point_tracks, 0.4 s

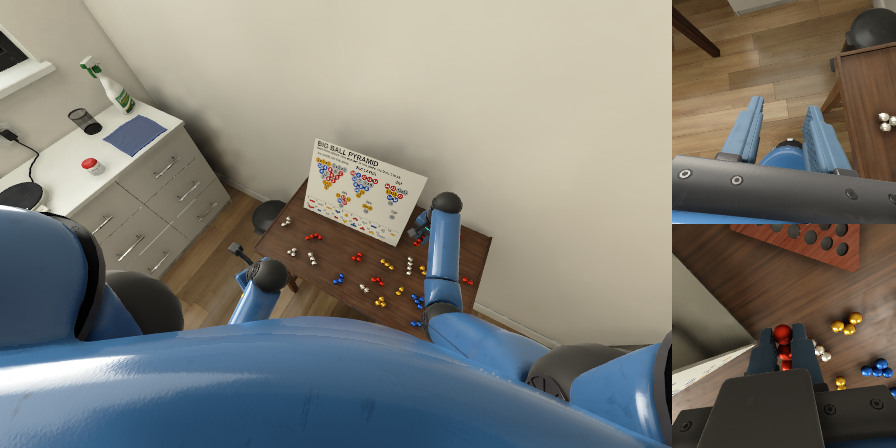R 313 51 885, 1 47 88, 64 68 -37, 18. L -265 146 730, -54 14 83, 70 -47 53, 40. Base. Head 9 62. Camera 903, 0 -47 -88
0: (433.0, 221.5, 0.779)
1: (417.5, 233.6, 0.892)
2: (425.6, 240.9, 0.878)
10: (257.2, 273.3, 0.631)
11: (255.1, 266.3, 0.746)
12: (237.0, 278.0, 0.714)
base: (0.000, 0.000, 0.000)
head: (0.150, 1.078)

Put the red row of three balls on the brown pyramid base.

0: (462.8, 220.2, 0.802)
1: (445.8, 233.6, 0.912)
2: (450.3, 237.3, 0.905)
10: (257.2, 273.2, 0.631)
11: (255.1, 266.3, 0.747)
12: (237.0, 277.9, 0.715)
